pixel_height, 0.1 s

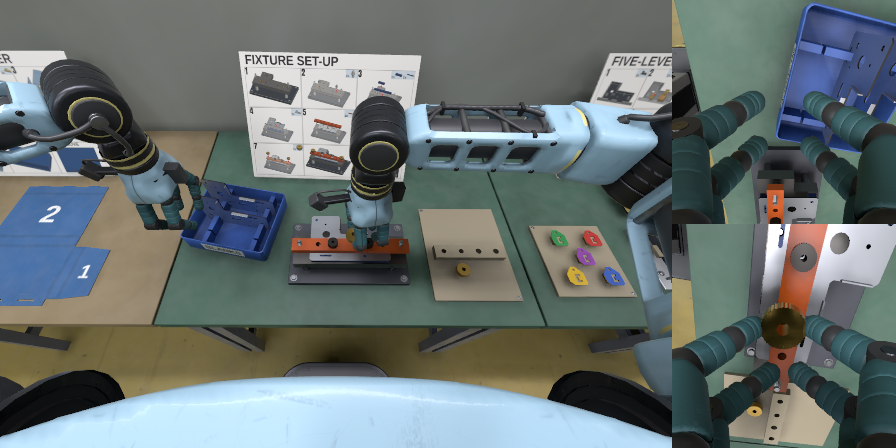R 52 437 252, 1 100 -1, -17 1 98, 24, tips 18 -20 131, 19 20 131, -19 11 128, -19 -11 128. L -271 404 271, 0 100 1, 0 -1 100, 25, tips 19 20 131, 19 -20 131, -19 -20 131, -19 21 131. Base. Head 0 58. Camera 582, 0 85 53, 100 0 0

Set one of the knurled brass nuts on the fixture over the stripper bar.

R326225153501475501485t500506498i500490497m500500500r500500500 L183213178500500500501i500499500m500500500r500500500 B500500500
